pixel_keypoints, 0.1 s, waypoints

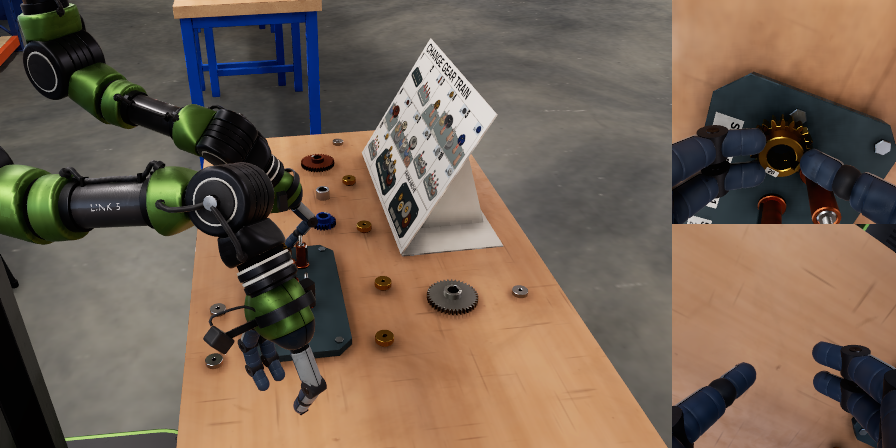R -59 190 771, 2 85 53, -67 -39 64, 40, tips 0 -29 145, 12 28 147, -12 28 146. L -98 45 1172, 2 85 53, 93 -22 31, 21, tips 0 19 129, 12 -20 131, -12 -19 130. Base. Camera 698, -2 -85 -53

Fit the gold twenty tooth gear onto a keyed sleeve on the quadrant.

R442621500466765498431720502t500500500i500500500m500500500 L439445498451532496437537500t500496498i500504498m500503499 B500500500
